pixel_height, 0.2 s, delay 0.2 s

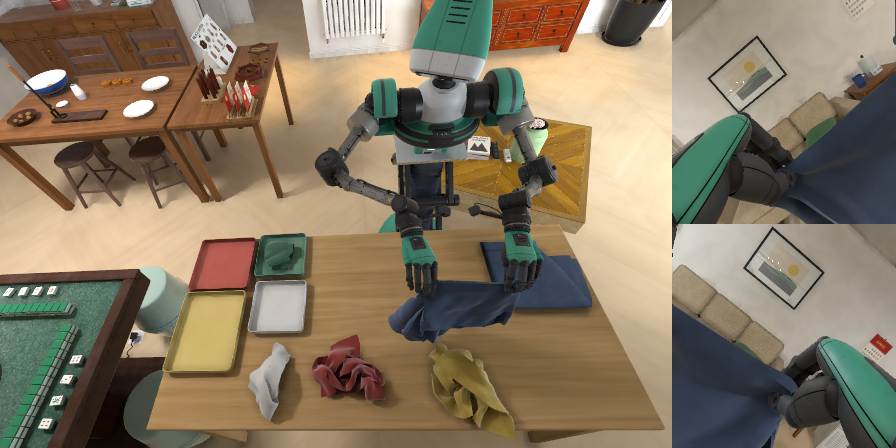R 163 773 377, 7 81 -58, 11 -59 -80, 2, tips 20 40 124, 19 59 127, 5 54 126, -12 48 122, -28 50 109. L 361 773 372, -9 81 -58, 12 59 80, 0, tips 15 -39 124, 21 -52 126, 3 -51 126, -13 -47 122, -28 -49 109. Base. Camera 1108, -7 79 61, 100 9 0

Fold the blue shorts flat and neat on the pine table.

R430301327493500498498t500531484i500476490m500489494 L513300327492500501500t504467483i497523489m502511494r500500500l500500500 B500500500
